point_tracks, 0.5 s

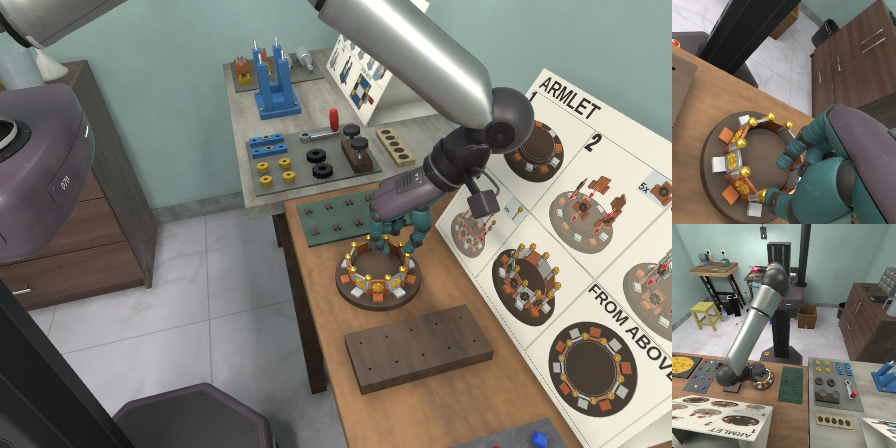R 92 35 671, 8 69 72, -100 1 9, 10, tips 14 29 124, 15 65 126, 6 43 74, -10 40 66, -21 39 60. Base. Camera 525, -7 -76 -64
0: (398.3, 186.2, 0.585)
1: (406.3, 245.9, 0.670)
2: (386.2, 246.0, 0.672)
3: (0.014, 0.029, 0.124)
4: (0.015, 0.065, 0.126)
5: (0.006, 0.043, 0.074)
6: (-0.010, 0.040, 0.066)
7: (-0.021, 0.039, 0.060)
base: (0.000, 0.000, 0.000)

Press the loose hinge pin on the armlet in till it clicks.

0: (397.7, 190.5, 0.589)
1: (405.4, 249.3, 0.674)
2: (385.2, 249.4, 0.677)
3: (0.016, 0.028, 0.125)
7: (-0.021, 0.039, 0.059)
